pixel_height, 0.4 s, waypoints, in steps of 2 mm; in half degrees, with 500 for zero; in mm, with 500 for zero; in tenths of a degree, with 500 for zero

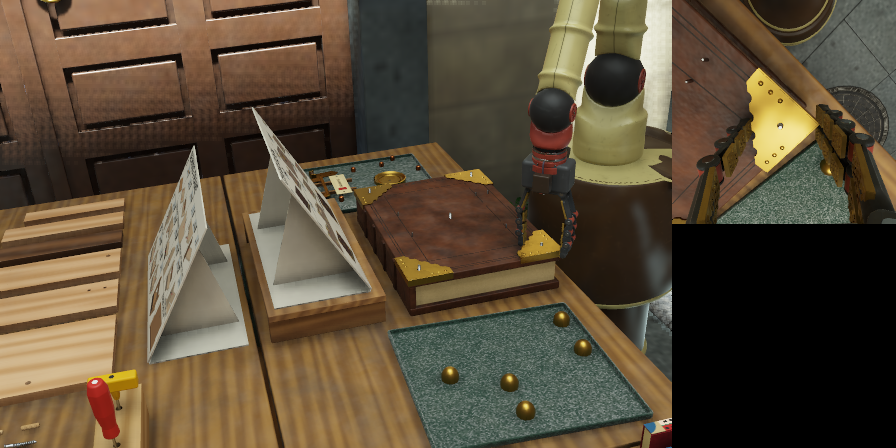R 364 757 1318, 0 100 0, 85 0 -52, 75. Base. Camera 1720, -3 46 89, 100 7 0

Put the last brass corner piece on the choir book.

R543241481500501499523 B500500500
